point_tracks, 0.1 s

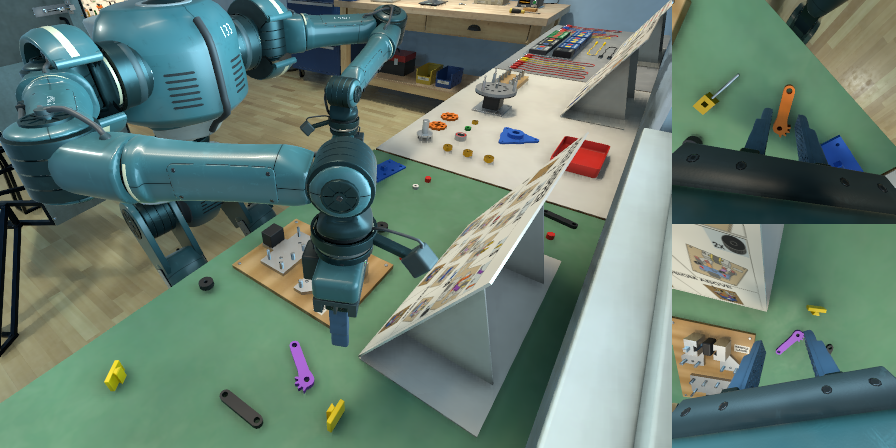R 11 120 489, 2 79 62, -20 61 -77, 50. L 21 -115 938, 3 79 61, 15 -60 78, 30. Base. Camera 1352, -2 -79 -61
0: (343.0, 246.3, 0.415)
1: (348.3, 295.8, 0.516)
2: (338.5, 339.5, 0.462)
10: (343.0, 130.2, 0.865)
11: (344.8, 171.0, 0.957)
12: (342.2, 181.4, 0.918)
base: (0.000, 0.000, 0.000)

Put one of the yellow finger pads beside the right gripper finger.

0: (338.9, 300.5, 0.400)
1: (352.0, 343.0, 0.498)
2: (327.8, 389.6, 0.448)
10: (343.1, 130.2, 0.865)
11: (344.9, 171.1, 0.957)
12: (342.3, 181.5, 0.918)
